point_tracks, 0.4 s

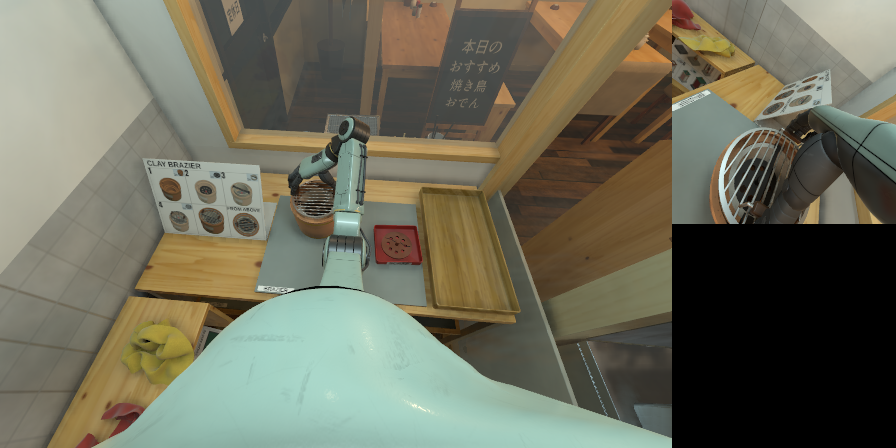R -73 -112 874, 0 56 83, -100 -4 3, 115, tips 20 -26 140, 28 133 145, 6 132 147, -16 127 145. Camera 876, 0 -55 -84
0: (311.3, 165.1, 0.774)
1: (333.4, 191.6, 0.872)
2: (294.9, 190.0, 0.876)
3: (0.020, -0.026, 0.140)
4: (0.028, 0.133, 0.145)
5: (0.006, 0.132, 0.147)
6: (-0.016, 0.127, 0.145)

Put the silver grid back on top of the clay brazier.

0: (312.0, 166.5, 0.783)
1: (333.8, 192.2, 0.882)
2: (295.7, 190.7, 0.886)
3: (0.017, -0.017, 0.142)
4: (0.027, 0.117, 0.150)
5: (0.006, 0.124, 0.148)
6: (-0.015, 0.124, 0.146)
